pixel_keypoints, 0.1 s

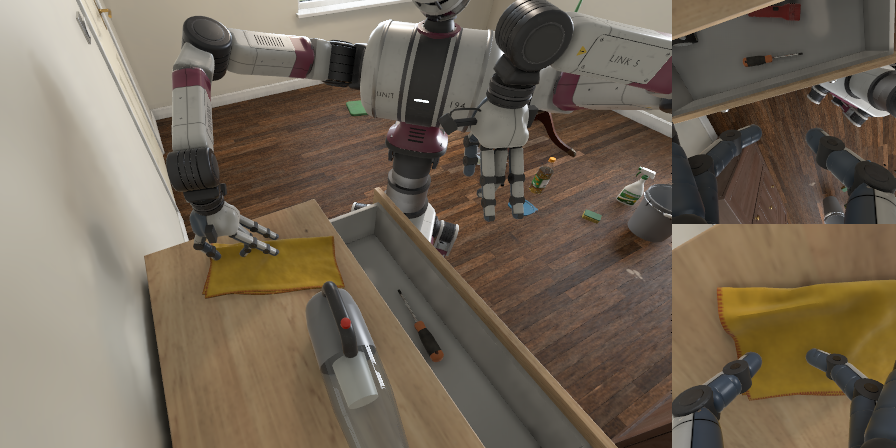R -239 64 766, 4 68 73, 99 -12 6, 40, tips 0 -30 145, 23 103 129, 0 28 147, -23 103 129. L 248 -80 602, 0 69 72, -11 -72 69, 40, tips 0 30 145, 23 -101 131, 0 -28 146, -23 -101 131. Camera 826, 0 -69 -73

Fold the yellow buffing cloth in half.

R375492520378549518404545517t500500500i500499501m500499500r500499501 L662339500632414503646449497t500501499i500498498m500500500r500498498
